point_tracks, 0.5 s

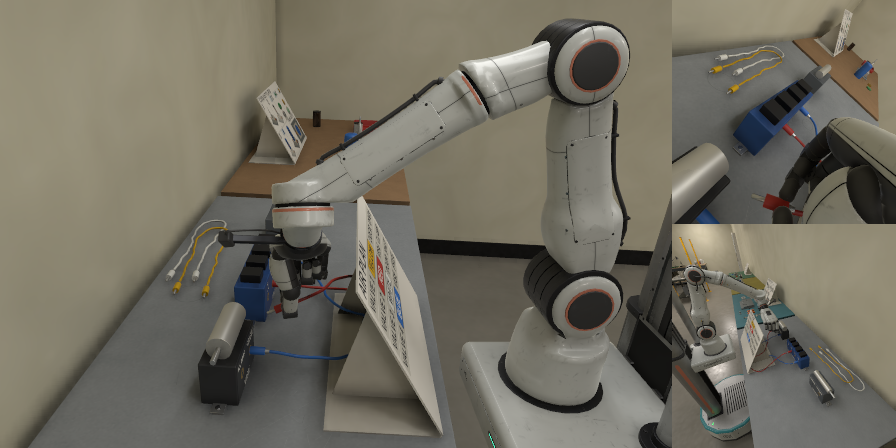R -88 157 962, -1 92 40, -13 -40 91, 0, tips 24 51 154, 26 79 156, 9 64 89, -14 61 80, -31 59 73. Base. Camera 1509, 3 -91 -41
0: (285.6, 249.6, 0.914)
1: (287.6, 310.7, 0.953)
2: (287.1, 304.8, 0.971)
3: (0.024, 0.051, 0.154)
4: (0.026, 0.079, 0.156)
5: (0.009, 0.064, 0.089)
6: (-0.014, 0.061, 0.080)
7: (-0.031, 0.059, 0.073)
base: (0.000, 0.000, 0.000)

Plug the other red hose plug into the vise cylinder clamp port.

0: (289.6, 294.9, 0.846)
1: (277.3, 351.4, 0.899)
2: (278.5, 343.2, 0.916)
3: (0.028, 0.074, 0.142)
4: (0.031, 0.057, 0.143)
6: (-0.015, 0.062, 0.079)
7: (-0.030, 0.059, 0.073)
